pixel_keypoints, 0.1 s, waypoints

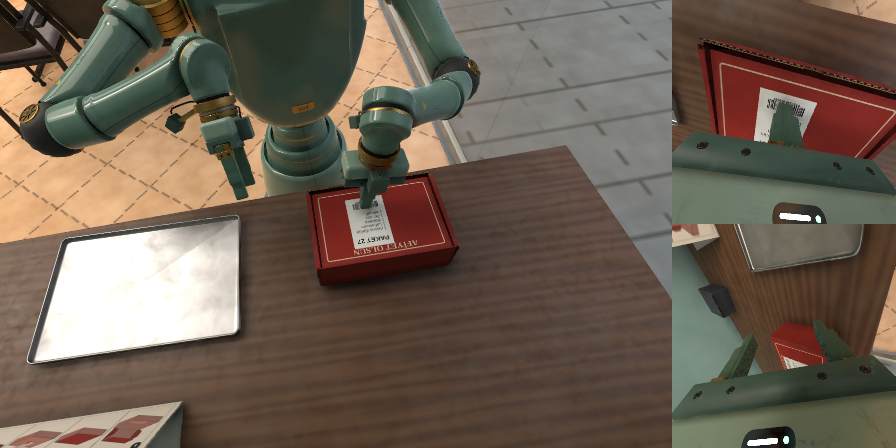R -166 -71 639, 25 89 37, -9 -36 93, 80. L 59 -45 698, -8 57 82, 98 -8 16, 0. Base. Camera 1482, -5 -50 -86

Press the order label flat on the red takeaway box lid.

R385342501404452499412431500 L538400501533465501524466501 B501500500
